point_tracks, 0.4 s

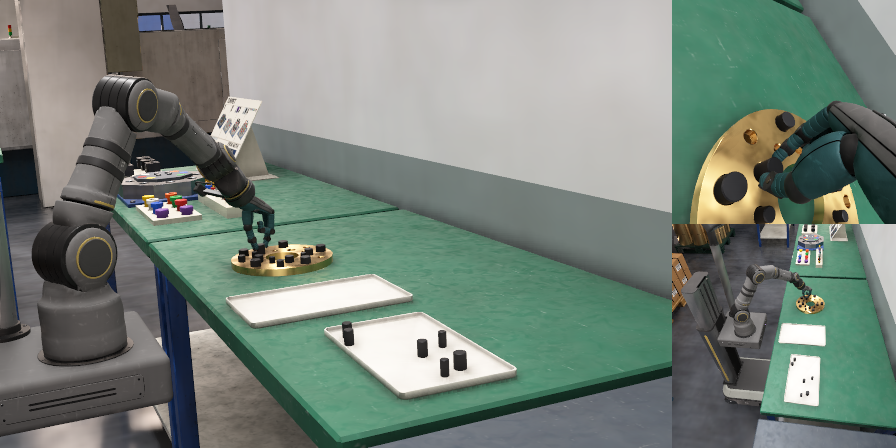R -158 41 1852, 5 98 20, 72 -18 67, 6, tips 12 25 105, 13 51 105, 5 37 55. Base. Camera 441, -5 -98 -20
0: (255.6, 186.4, 1.827)
1: (254.8, 243.8, 1.843)
2: (264.6, 241.4, 1.860)
3: (0.012, 0.025, 0.105)
4: (0.013, 0.051, 0.105)
5: (0.005, 0.037, 0.055)
base: (0.000, 0.000, 0.000)

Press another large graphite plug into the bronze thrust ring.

0: (255.8, 188.3, 1.828)
1: (256.2, 245.5, 1.846)
2: (263.7, 243.6, 1.860)
3: (0.013, 0.034, 0.103)
4: (0.014, 0.046, 0.104)
5: (0.005, 0.037, 0.056)
